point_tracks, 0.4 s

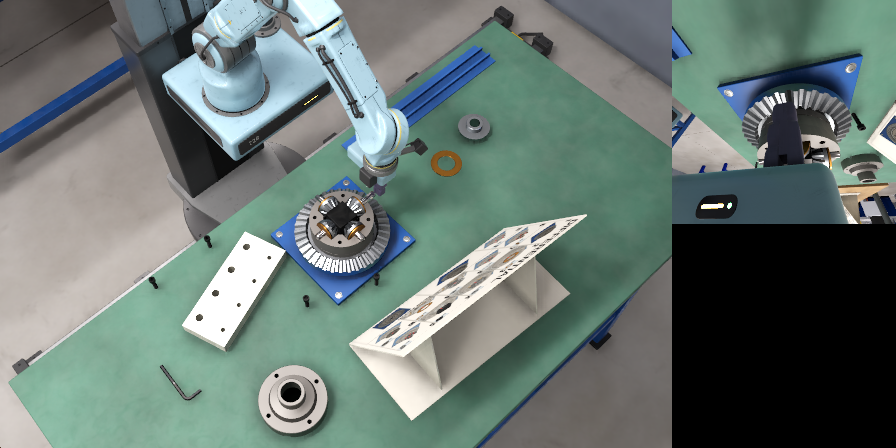R 89 -74 1602, 2 51 86, 66 64 -39, 0. Base. Camera 1453, -4 -49 -87
0: (379.8, 153.5, 1.498)
1: (374.8, 184.4, 1.606)
2: (381.4, 190.4, 1.598)
base: (0.000, 0.000, 0.000)

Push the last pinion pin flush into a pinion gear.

0: (378.0, 154.0, 1.498)
1: (374.0, 184.1, 1.606)
2: (380.6, 190.1, 1.598)
